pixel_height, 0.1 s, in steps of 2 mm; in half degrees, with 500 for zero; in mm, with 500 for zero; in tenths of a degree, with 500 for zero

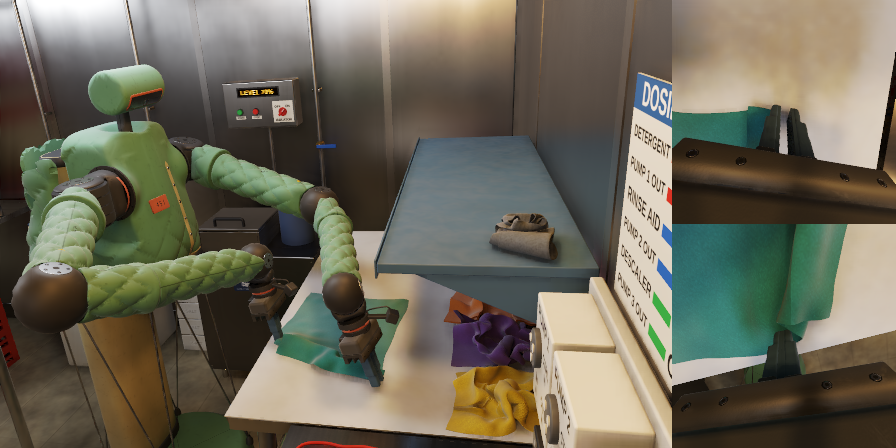R -202 731 1209, 17 98 -5, -27 0 -96, 0. L 32 730 1003, 28 95 -12, -42 0 -91, 10. Base. Camera 1646, -3 34 94, 100 8 0

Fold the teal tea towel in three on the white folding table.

R278337454500500500500 L378381455499500500499 B500500500
